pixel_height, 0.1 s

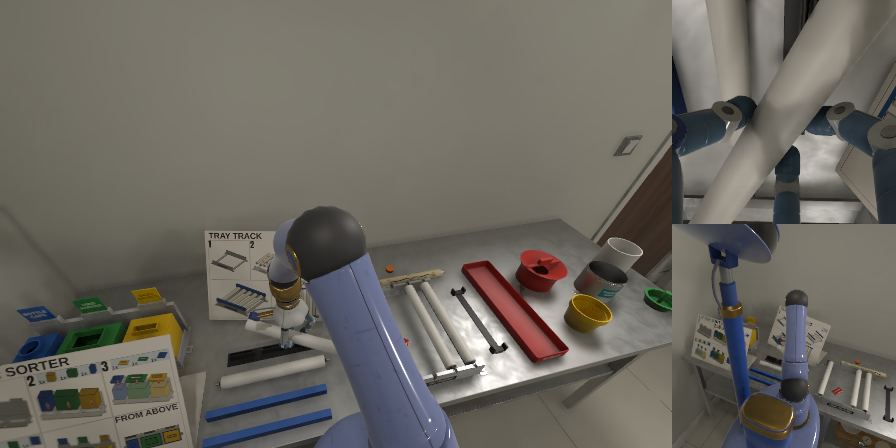R -118 726 431, 0 100 -1, 28 1 96, 32, tips 0 -29 146, 16 13 145, -18 13 144. Base. Camera 827, 0 61 79, 100 0 0

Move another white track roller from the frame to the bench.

R276331093501482501485t500510496i496494497m504494497
